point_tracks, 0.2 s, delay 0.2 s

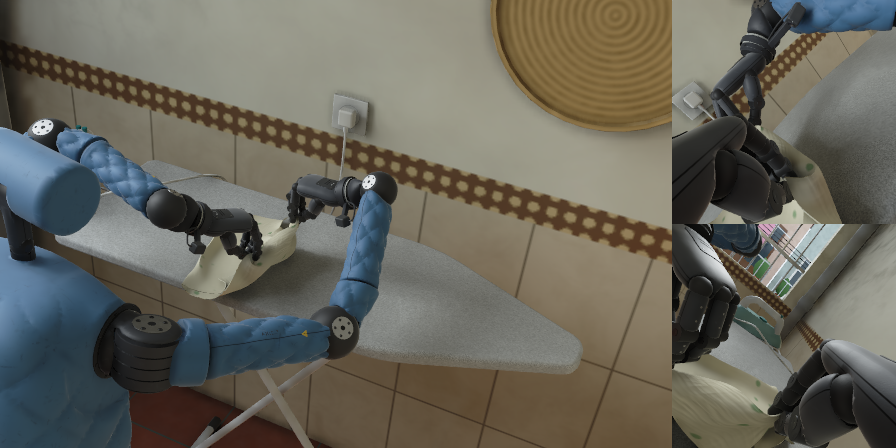R -84 -15 1698, -42 58 69, -72 -68 14, 0, tips 11 40 123, 23 46 124, 6 53 126, -13 48 121. L -176 63 1629, 19 70 69, -80 51 -30, 0, tips 16 -47 121, 25 -58 126, 6 -52 123, -13 -50 121. Camera 1930, 7 -82 -56
0: (318.1, 179.7, 1.615)
1: (298.0, 218.9, 1.697)
2: (291.1, 212.3, 1.699)
3: (0.011, 0.040, 0.123)
4: (0.023, 0.046, 0.124)
5: (0.006, 0.053, 0.126)
6: (-0.013, 0.048, 0.121)
10: (230.1, 211.8, 1.546)
11: (242.6, 257.2, 1.626)
12: (251.0, 252.0, 1.632)
13: (0.016, -0.047, 0.121)
14: (0.025, -0.058, 0.126)
15: (0.006, -0.052, 0.123)
16: (-0.013, -0.050, 0.121)

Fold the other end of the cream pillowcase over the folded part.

0: (317.9, 174.6, 1.632)
1: (298.6, 213.4, 1.715)
2: (292.0, 206.7, 1.718)
3: (0.020, 0.069, 0.110)
4: (0.022, 0.032, 0.116)
5: (0.006, 0.041, 0.120)
10: (227.6, 202.3, 1.573)
11: (240.3, 248.1, 1.651)
12: (249.0, 243.4, 1.656)
13: (0.020, -0.065, 0.111)
14: (0.023, -0.040, 0.118)
15: (0.006, -0.047, 0.121)
